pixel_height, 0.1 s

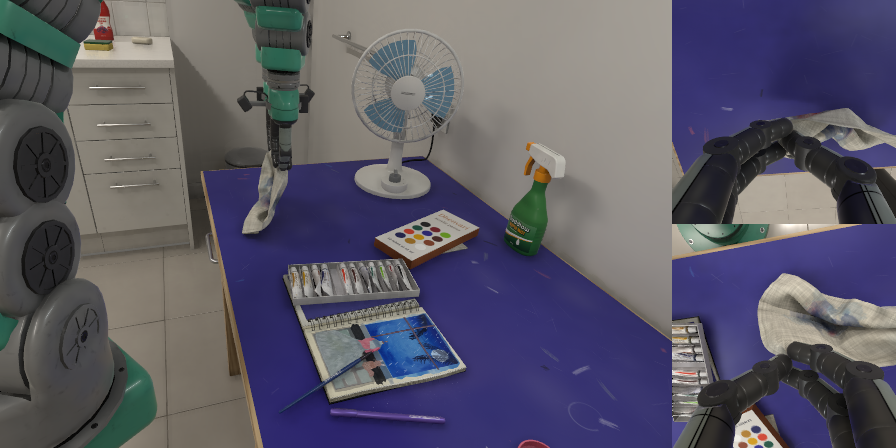R -83 333 813, 0 100 0, -23 0 97, 0, tips 0 -2 144, 12 11 145, -12 2 147. L -112 354 957, 0 100 0, 21 0 -98, 0, tips 0 7 145, 12 -1 146, -12 -5 147. Camera 498, 3 50 87, 100 -7 0

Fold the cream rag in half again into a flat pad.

R277150184500501500500t500510495i500495498m500488495 L271133169500500500501t500487493i500510496m500510495
